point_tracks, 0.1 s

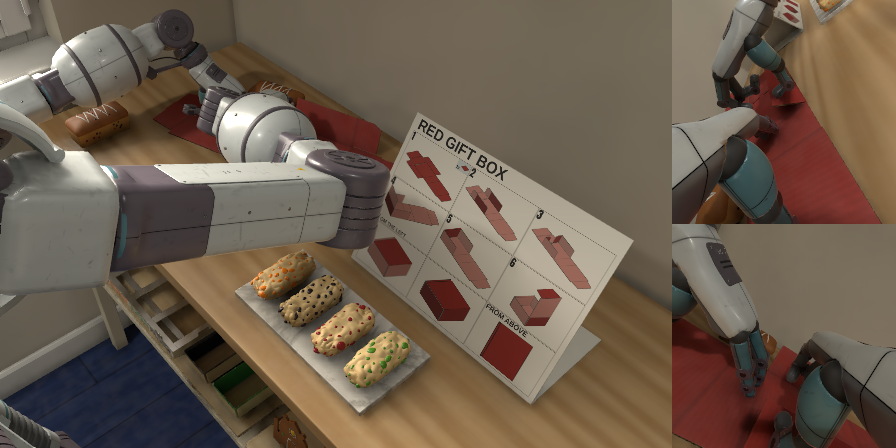R -130 -193 1511, 18 50 85, 51 -78 36, 29, tips 22 24 133, 24 93 136, 8 54 93. L -243 -228 1596, 6 60 80, -90 -31 31, 119, tips 16 17 150, 33 -152 143, 4 -158 149. Base. Camera 938, 0 -73 -68
0: (261.6, 99.8, 1.410)
1: (270.0, 143.8, 1.502)
2: (282.2, 127.3, 1.520)
3: (0.022, 0.024, 0.133)
4: (0.024, 0.093, 0.136)
5: (0.008, 0.054, 0.093)
10: (220.1, 85.6, 1.500)
11: (205.1, 116.9, 1.617)
12: (256.1, 132.9, 1.575)
13: (0.016, 0.017, 0.150)
14: (0.033, -0.152, 0.143)
15: (0.004, -0.158, 0.149)
base: (0.000, 0.000, 0.000)

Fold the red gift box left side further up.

0: (264.1, 98.4, 1.415)
1: (272.3, 142.5, 1.507)
2: (284.5, 125.9, 1.525)
3: (0.023, 0.024, 0.134)
5: (0.008, 0.054, 0.092)
10: (221.9, 91.3, 1.510)
11: (205.3, 121.5, 1.626)
12: (255.9, 139.2, 1.586)
13: (0.019, 0.015, 0.151)
15: (0.009, -0.151, 0.153)
